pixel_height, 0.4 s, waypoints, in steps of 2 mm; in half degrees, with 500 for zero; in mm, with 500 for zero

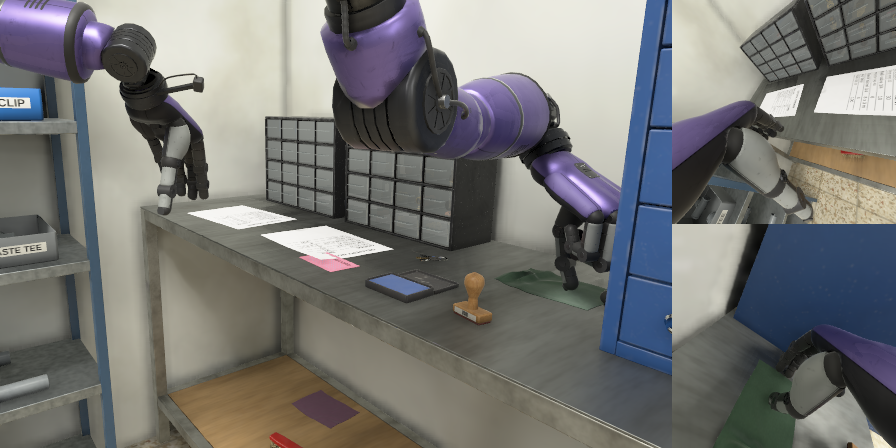R 466 300 881, 0 100 0, 58 0 -81, 51, tips 26 43 218, 41 120 219, 11 120 219, -18 70 115, -37 68 104. L -346 201 1160, 0 100 0, -11 0 -99, 168, tips 26 19 216, 37 -182 218, 7 -183 219, -22 -184 213, -49 -181 180. Camera 1207, 0 22 98, 100 -1 0

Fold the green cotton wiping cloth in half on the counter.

R591285451500500500499t500501500i500500500m500500500r500501499l500500500 L183196503
